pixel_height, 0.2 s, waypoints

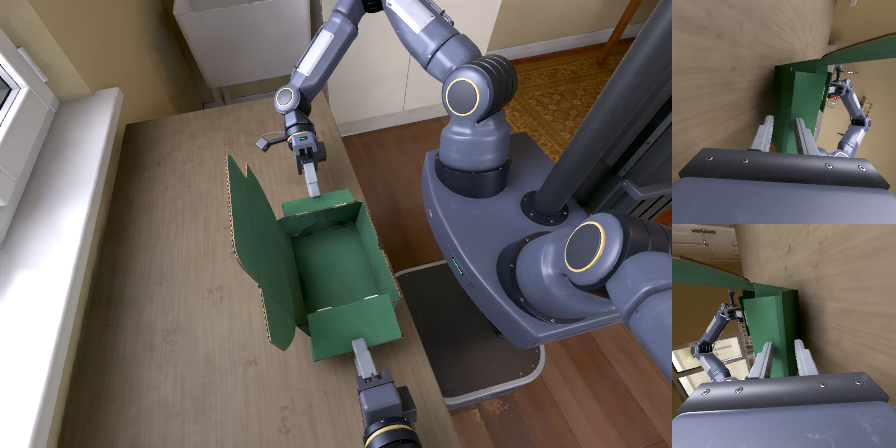R -73 555 484, 22 40 -89, -10 92 39, 31. L 11 558 149, -22 41 88, -10 -91 40, 30. Base. Camera 612, -4 81 59, 100 5 0

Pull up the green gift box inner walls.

R314189065514500503497 L362358064488500497503 B500500500
